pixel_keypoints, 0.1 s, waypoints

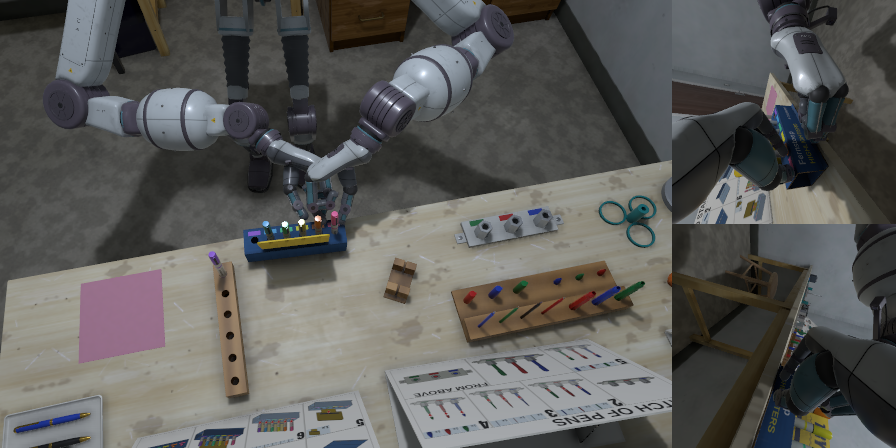R -53 -29 1088, 15 98 -10, 99 -15 5, 8, tips 22 38 153, 24 78 155, 8 54 93. L -10 -16 1023, 4 92 39, 99 -8 10, 7, tips 21 -38 153, 24 -78 154, 9 -54 93. Base. Camera 987, 1 -44 -90

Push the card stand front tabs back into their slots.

R473407498474485498489482499i500500500m500500500 L492406499499487500489488501t503499500i500500500m500500500 B500500500
